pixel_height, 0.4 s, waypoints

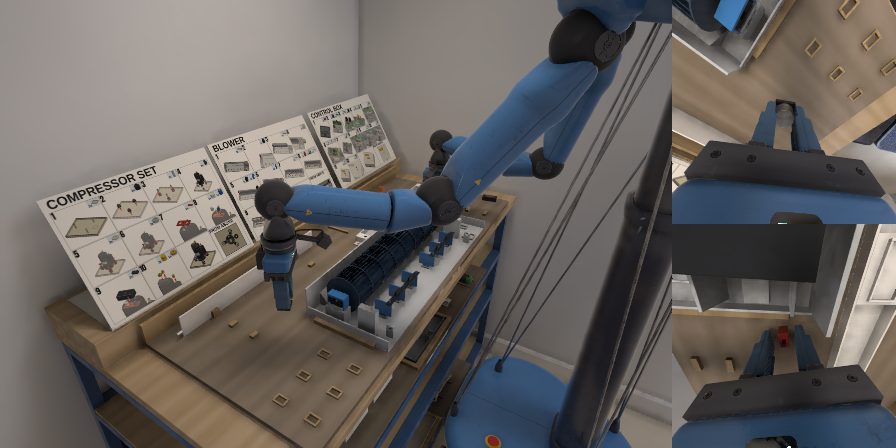R 338 620 1337, 0 100 0, -93 0 36, 31. L -119 536 702, 0 100 0, -8 0 -100, 25. Base. Camera 666, -1 46 89, 100 2 0

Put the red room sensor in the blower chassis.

R434205037500500500500 L283297130500500500475 B500500500
